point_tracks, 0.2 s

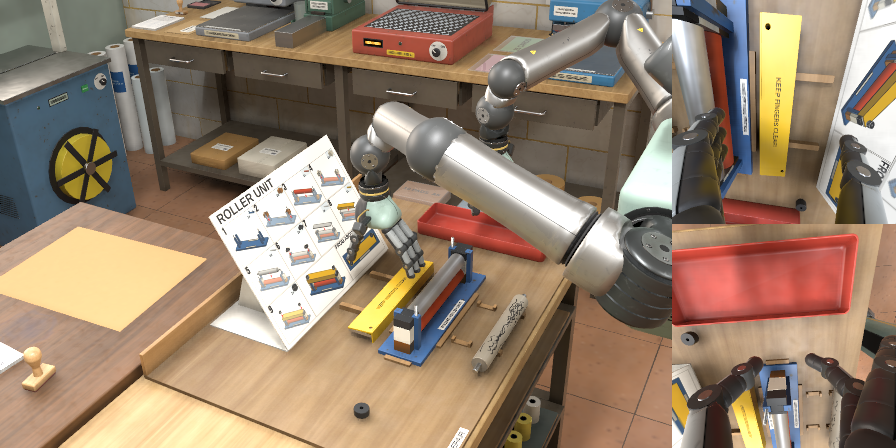R 336 -26 1712, 6 87 49, 86 21 -47, 48, tips 0 -33 145, 23 102 130, 0 32 147, -23 103 129. L 96 73 1611, 13 89 45, -85 -13 51, 126, tips 0 75 146, 23 -74 147, 0 -74 147, -23 -75 146. Base. Camera 1825, -5 -87 -49
0: (491.7, 160.7, 1.654)
1: (474.8, 207.9, 1.728)
2: (504.4, 214.1, 1.697)
3: (0.000, -0.033, 0.145)
4: (0.023, 0.102, 0.130)
5: (0.000, 0.032, 0.147)
6: (-0.023, 0.103, 0.129)
10: (375.4, 206.3, 1.557)
11: (351.0, 253.4, 1.648)
12: (414.0, 264.4, 1.574)
13: (0.000, 0.075, 0.146)
14: (0.023, -0.074, 0.147)
15: (0.000, -0.074, 0.147)
16: (-0.023, -0.075, 0.146)
base: (0.000, 0.000, 0.000)

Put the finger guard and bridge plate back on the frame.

4: (0.023, 0.103, 0.130)
10: (378.7, 211.3, 1.559)
11: (354.5, 257.9, 1.649)
12: (415.3, 269.3, 1.577)
13: (0.000, 0.068, 0.146)
14: (0.023, -0.067, 0.147)
15: (0.000, -0.067, 0.147)
16: (-0.023, -0.067, 0.147)
